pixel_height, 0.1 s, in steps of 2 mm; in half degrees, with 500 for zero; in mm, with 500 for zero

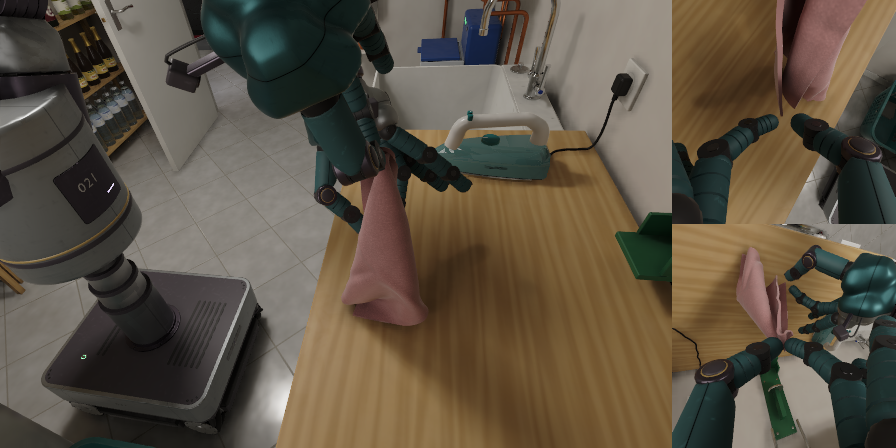R 15 238 379, 34 88 33, -7 -32 94, 2, tips 0 -17 231, 37 137 228, 0 13 235, -37 124 232. L 24 459 490, 18 83 -52, -94 -1 -35, 17, tips 0 25 231, 37 -162 208, 0 -21 233, -37 -161 210. Camera 1489, -6 69 72, 100 9 0

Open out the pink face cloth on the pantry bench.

R367143625500500500498t500508497i500505496m500486494r500501500 L378225512499499498508t500502501i500499499m500495502r500497497
